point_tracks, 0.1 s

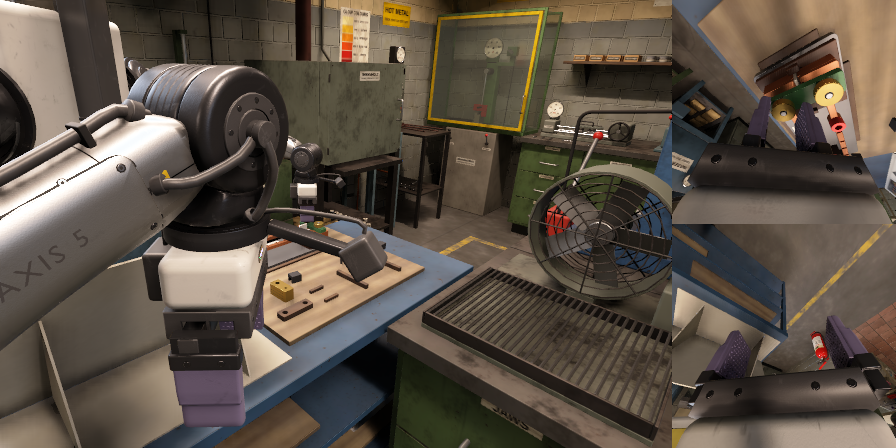R -82 101 314, -3 93 37, 5 37 -93, 94. L -86 -27 1202, -3 93 37, 11 37 -92, 33. Base. Camera 510, 3 -93 -37
0: (216.1, 206.9, 0.270)
1: (241.2, 311.6, 0.367)
2: (211.5, 412.4, 0.261)
10: (305.9, 174.6, 1.158)
11: (306.2, 217.2, 1.178)
12: (305.5, 211.0, 1.227)
base: (0.000, 0.000, 0.000)

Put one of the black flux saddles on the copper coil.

0: (216.0, 206.9, 0.270)
1: (241.1, 311.5, 0.367)
2: (211.4, 412.4, 0.261)
10: (306.4, 168.0, 1.152)
11: (306.8, 211.0, 1.172)
12: (306.0, 205.0, 1.221)
